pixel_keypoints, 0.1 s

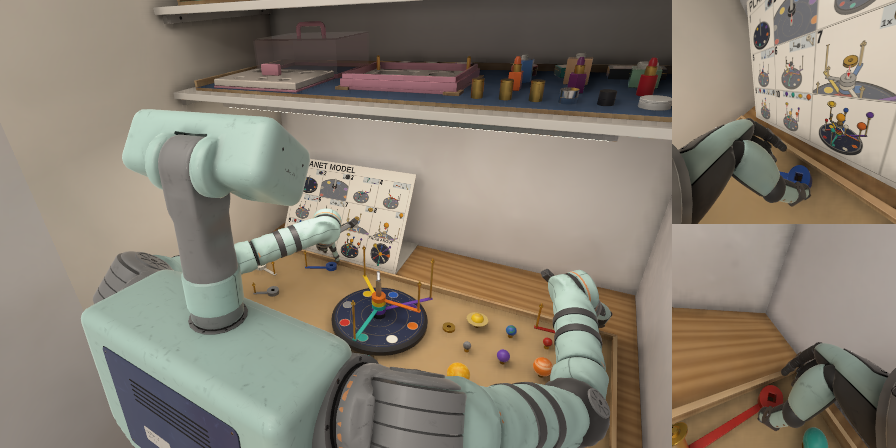R 561 232 957, 4 66 75, 100 -8 2, 33, tips 13 8 104, 13 70 105, 5 37 62. L -17 91 1263, 33 72 62, 60 35 -72, 34, tips 13 -8 105, 13 -71 106, 5 -37 62. Base. Camera 737, -6 -88 -48

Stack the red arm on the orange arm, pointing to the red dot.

R766608501733652501753650501t500500500i500500500m500500500 L479503502500552499487539504t500500500i500500500m500500500 B500500500
